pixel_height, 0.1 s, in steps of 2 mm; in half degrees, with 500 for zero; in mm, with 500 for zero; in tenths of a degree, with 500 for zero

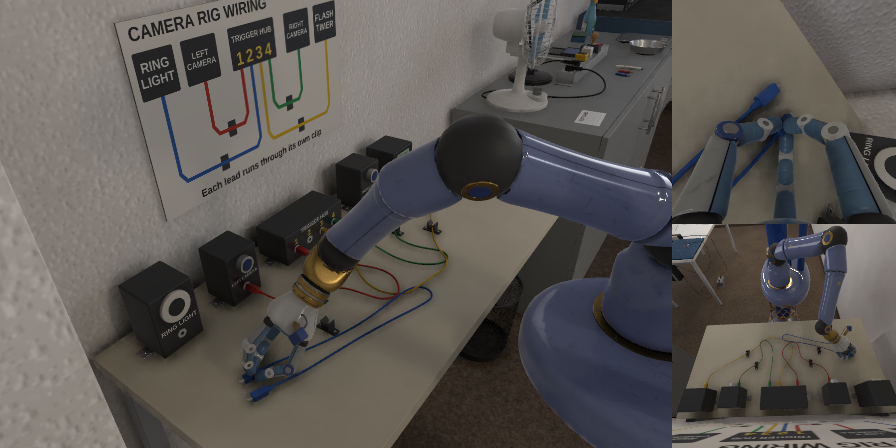R -166 661 590, -60 70 -38, -76 -36 54, 7, tips 0 -11 144, 7 4 142, -11 10 145. Base. Camera 1456, -2 54 84, 100 5 0

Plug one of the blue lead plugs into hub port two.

R254365402500500500493t500510495i489495493m514488490 B500500500
